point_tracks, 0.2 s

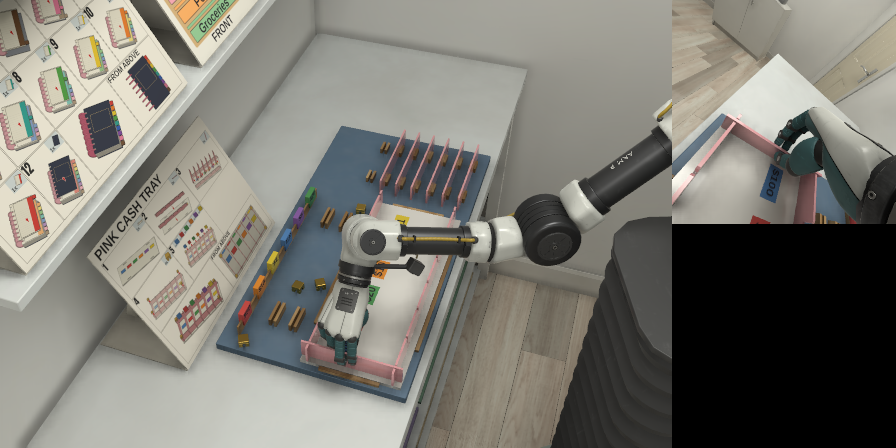R 26 236 1465, -1 77 64, -33 60 -73, 6, tips 14 36 124, 24 57 125, 7 57 126, -10 43 56, -22 42 51. Base. Camera 1261, -2 -71 -70
0: (350.9, 306.6, 1.388)
1: (351.5, 348.0, 1.475)
2: (347.1, 358.1, 1.456)
3: (0.014, 0.036, 0.124)
4: (0.024, 0.057, 0.125)
5: (0.007, 0.057, 0.126)
6: (-0.010, 0.043, 0.056)
7: (-0.022, 0.042, 0.051)
base: (0.000, 0.000, 0.000)

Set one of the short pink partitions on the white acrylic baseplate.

0: (351.1, 306.7, 1.388)
1: (352.4, 346.5, 1.477)
2: (346.5, 359.7, 1.453)
3: (0.014, 0.032, 0.124)
4: (0.024, 0.061, 0.125)
5: (0.007, 0.061, 0.126)
6: (-0.010, 0.042, 0.059)
7: (-0.022, 0.041, 0.054)
